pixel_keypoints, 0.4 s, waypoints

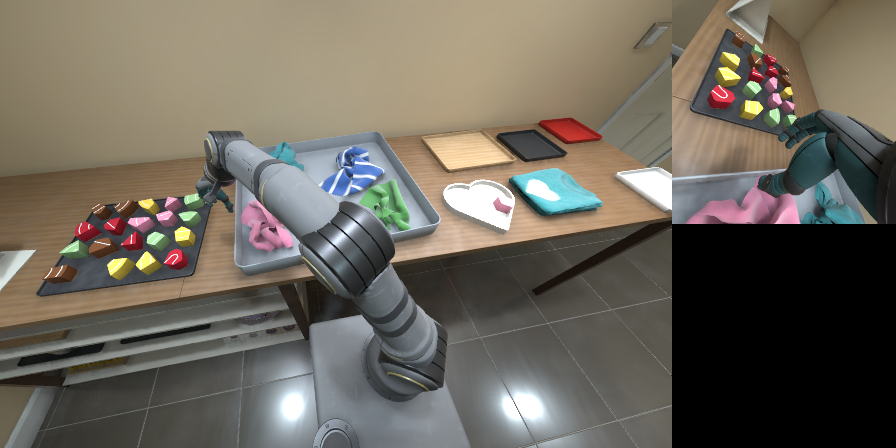R -302 -48 584, 0 62 79, -91 -33 26, 49, tips 12 8 104, 18 70 106, 3 70 105. Base. Head -10 52. Camera 596, 0 -62 -79

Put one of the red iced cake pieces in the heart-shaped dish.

R361415500396478498373465502t500500500i500500500m500500500 B511623499
